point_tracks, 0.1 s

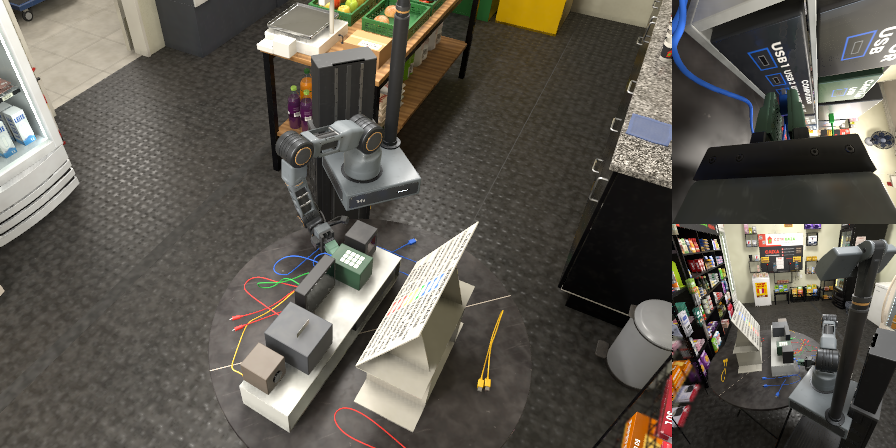R -2 101 1954, 52 69 -50, 1 -59 -81, 12. Base. Camera 1535, 1 -70 -72
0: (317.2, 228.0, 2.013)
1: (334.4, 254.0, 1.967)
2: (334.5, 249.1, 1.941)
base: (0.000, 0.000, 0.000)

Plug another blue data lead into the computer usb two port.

0: (320.8, 230.7, 2.022)
1: (336.7, 255.8, 1.965)
2: (336.9, 252.4, 1.949)
